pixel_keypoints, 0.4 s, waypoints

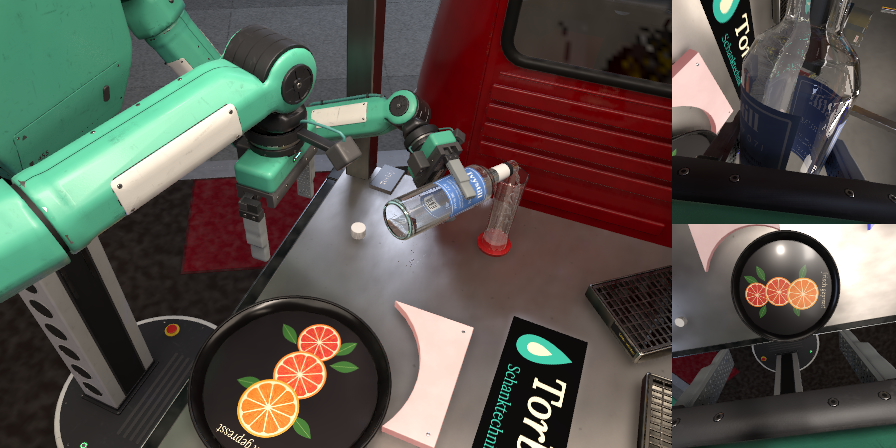R -65 -8 709, 0 70 72, -41 66 -64, 110. L 214 -35 999, 37 85 -37, 27 -48 -84, 70. Camera 1834, -1 -70 -72

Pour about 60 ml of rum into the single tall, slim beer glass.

R440375500470442500422542500 L590386499630449503610483494
